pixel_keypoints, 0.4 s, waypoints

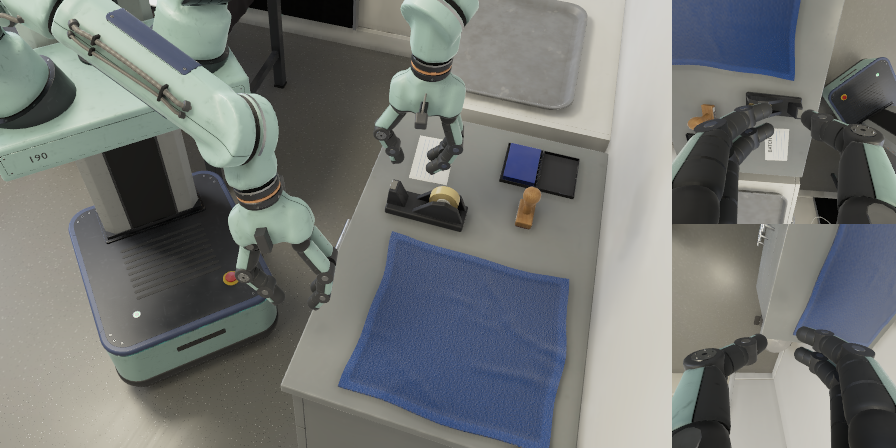R -56 98 942, 23 76 61, 97 -9 -24, 37, tips 0 -34 177, 15 25 178, -15 25 178. L 138 -115 1080, 0 63 78, -99 -12 10, 37, tips 0 34 177, 15 -25 178, -15 -25 178. Camera 1094, 0 -63 -78

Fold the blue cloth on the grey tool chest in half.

R459542500472636492496637492t500508500i500497500m500497500 L578351516559428514580434514t500491500i500502499m500502499
